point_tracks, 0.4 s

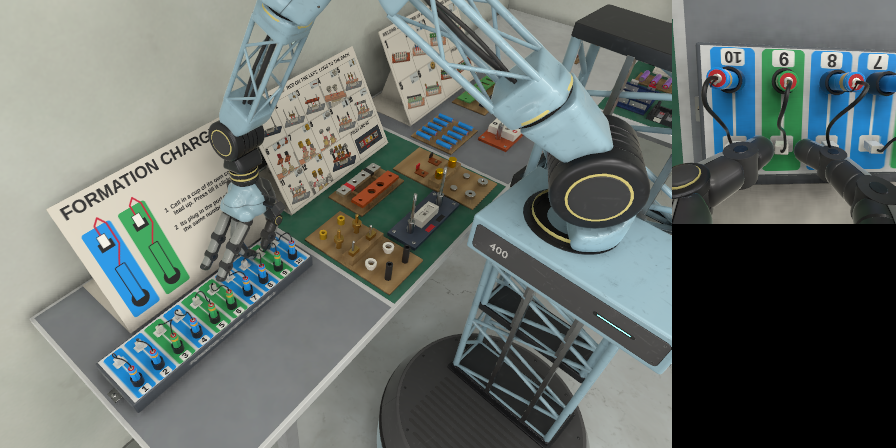R -177 50 1159, 6 81 58, -67 46 -58, 17, tips 0 -21 176, 30 125 157, 0 19 178, -30 121 160. Base. Camera 915, 1 -71 -70
0: (248.7, 201.0, 1.089)
1: (263.3, 241.1, 1.170)
2: (250.9, 249.1, 1.148)
3: (0.000, -0.021, 0.176)
4: (0.030, 0.125, 0.157)
5: (0.000, 0.019, 0.178)
6: (-0.030, 0.121, 0.160)
base: (0.000, 0.000, 0.000)

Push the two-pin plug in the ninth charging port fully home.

0: (248.7, 201.0, 1.089)
1: (260.5, 243.0, 1.165)
2: (253.9, 247.3, 1.153)
3: (0.000, -0.009, 0.174)
5: (0.000, 0.010, 0.177)
6: (-0.030, 0.125, 0.156)
